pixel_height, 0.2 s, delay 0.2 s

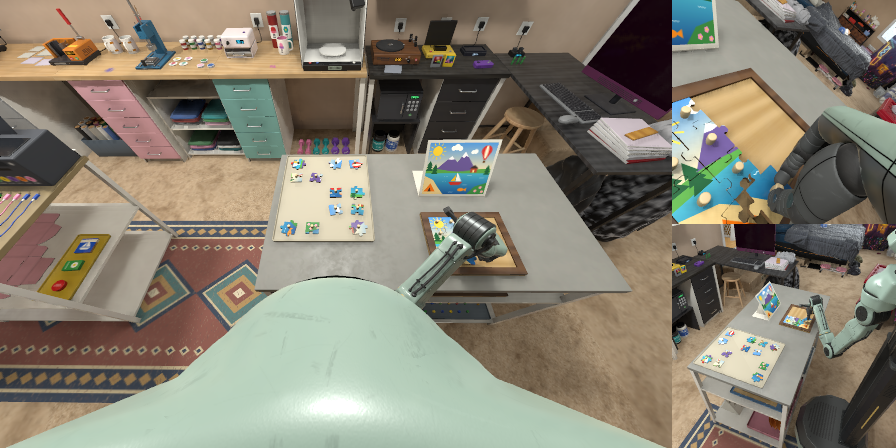R 433 683 316, 0 100 0, 98 0 21, 0, tips 20 44 148, 22 69 150, 8 54 76, -14 51 67. Base. Head 0 57. Camera 754, -1 84 54, 100 1 0

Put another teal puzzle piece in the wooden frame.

R467255058500500500501t501510496i502489496m500500500r500499501 B500500500
